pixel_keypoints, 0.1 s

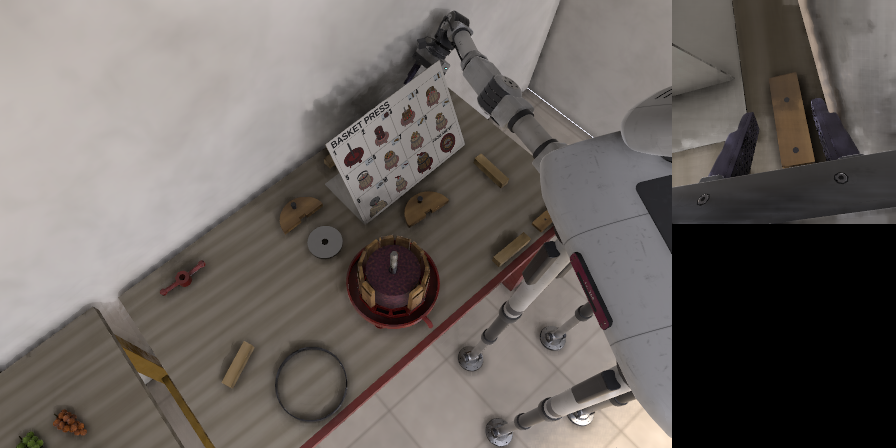R 253 -445 1717, -50 72 48, -62 -68 39, 51. Base. Camera 2147, -8 -44 -90

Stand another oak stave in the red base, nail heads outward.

R597248502
